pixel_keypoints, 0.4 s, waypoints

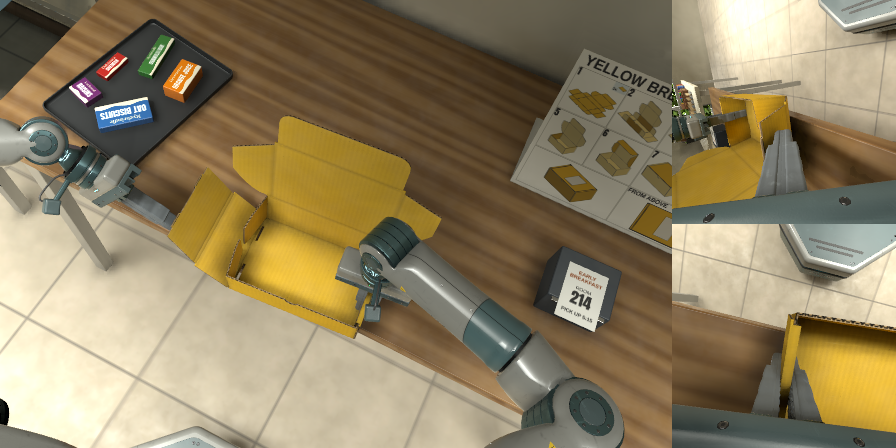R 55 149 1121, -9 45 89, -93 -35 8, 9. L -279 6 1073, 70 53 47, -63 16 76, 0. Base. Camera 1861, 9 -44 -89

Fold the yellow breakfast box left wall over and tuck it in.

R537585503533622503523617502 L314431469360494487367493489 B500500500
